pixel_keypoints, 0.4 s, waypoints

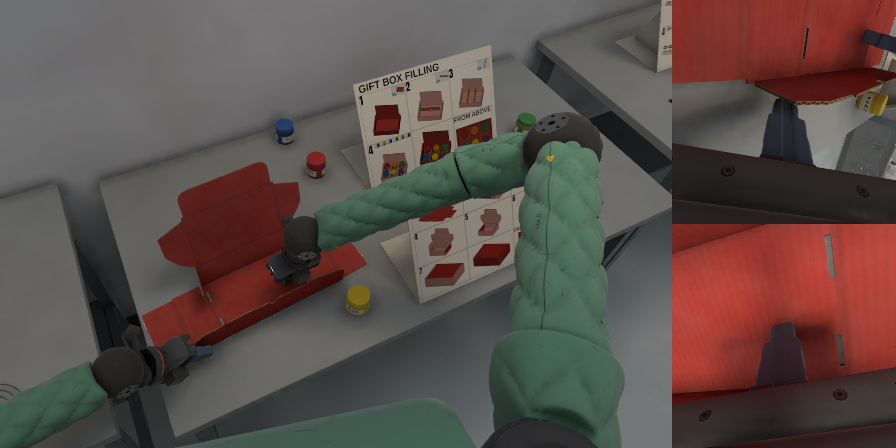R -117 131 1228, -26 49 83, 83 -32 45, 0. L -274 269 1095, 54 3 84, 67 -62 -40, 0. Base. Camera 1076, 4 -61 -80

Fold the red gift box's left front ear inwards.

R461555513447591511454587511 L319693510370673508362682510 B500500500
